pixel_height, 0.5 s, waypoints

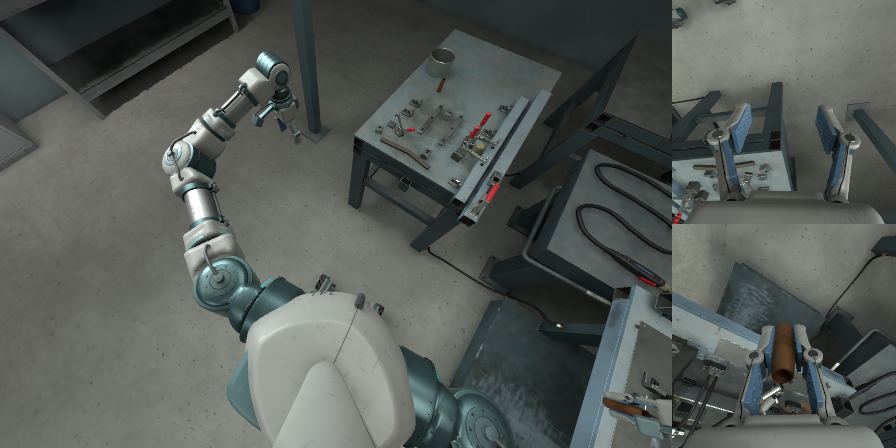R 595 577 -179, 0 100 -1, 6 1 100, 19. L -157 600 573, 0 100 0, -67 0 75, 70. Base. Camera 952, 0 93 37, 100 0 0

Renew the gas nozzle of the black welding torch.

R619405373500500500482 L290134353500500500500 B606474632
